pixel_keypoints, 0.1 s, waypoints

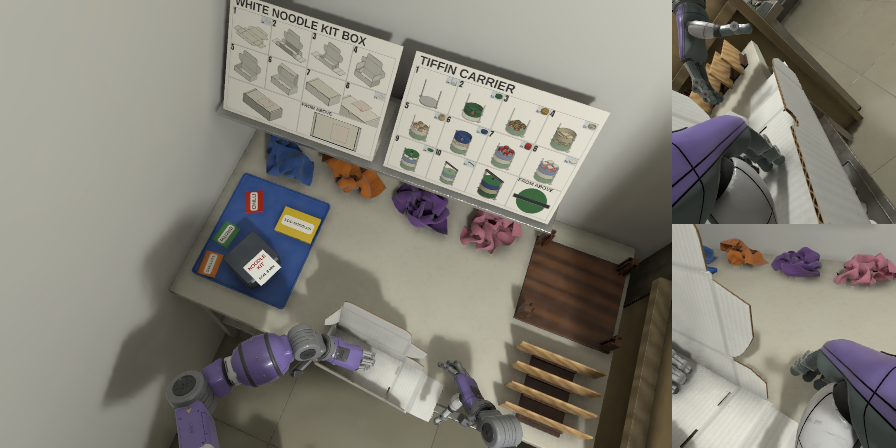R 265 433 1396, -56 35 75, 20 -83 53, 96, tips 16 -26 116, 21 118 118, 4 120 116, -12 117 115. L 36 368 1491, 11 18 98, -94 -30 16, 96, tips 16 12 123, 21 -101 125, 4 -104 125, -13 -104 122. Base. Camera 2332, -1 -39 -92

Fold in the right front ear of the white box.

R636755503595786507603720501t498491491i500510490m500507494r500513490 L508705509493692507529710510t511495501i504511502m500499500r500499500 B499500500
